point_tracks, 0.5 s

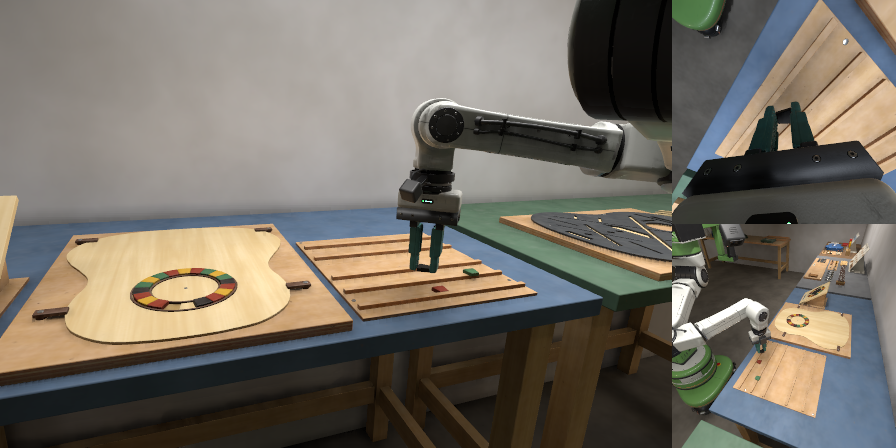R 147 64 704, -3 97 24, -93 -12 34, 22. Base. Camera 295, 4 -96 -27
0: (429.7, 190.1, 0.675)
1: (436.0, 263.4, 0.697)
2: (410.9, 259.7, 0.711)
base: (0.000, 0.000, 0.000)

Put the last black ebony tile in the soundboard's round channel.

0: (345.5, 188.8, 0.641)
1: (352.0, 263.9, 0.672)
2: (332.9, 265.6, 0.660)
